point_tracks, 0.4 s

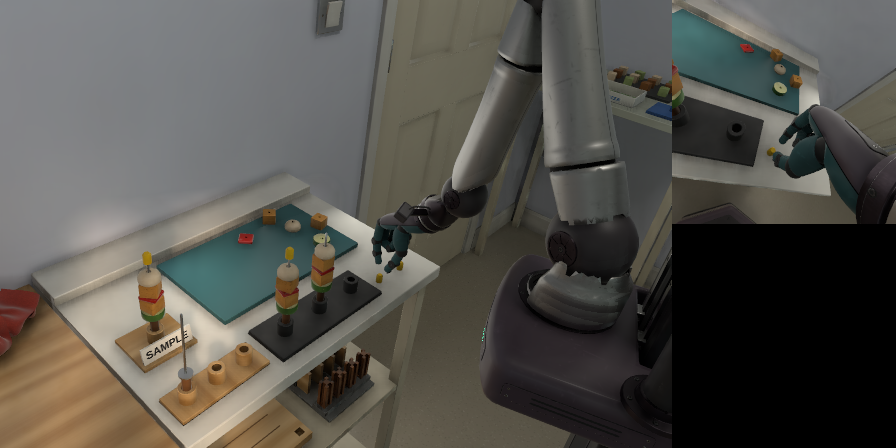R 94 75 1114, -22 86 46, -56 -50 67, 5, tips 15 32 123, 16 61 124, 6 43 73, -10 40 65, -21 39 59. Camera 710, 9 -83 -55
0: (399.8, 207.8, 1.059)
1: (386.9, 265.1, 1.105)
2: (379.0, 258.0, 1.122)
3: (0.015, 0.032, 0.123)
4: (0.016, 0.061, 0.124)
5: (0.006, 0.043, 0.073)
6: (-0.010, 0.040, 0.065)
7: (-0.021, 0.039, 0.059)

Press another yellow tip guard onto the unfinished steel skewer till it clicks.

0: (401.2, 209.2, 1.064)
1: (389.3, 266.8, 1.109)
2: (379.8, 258.3, 1.130)
3: (0.015, 0.028, 0.124)
4: (0.015, 0.065, 0.125)
5: (0.006, 0.043, 0.074)
6: (-0.010, 0.041, 0.066)
7: (-0.021, 0.039, 0.060)
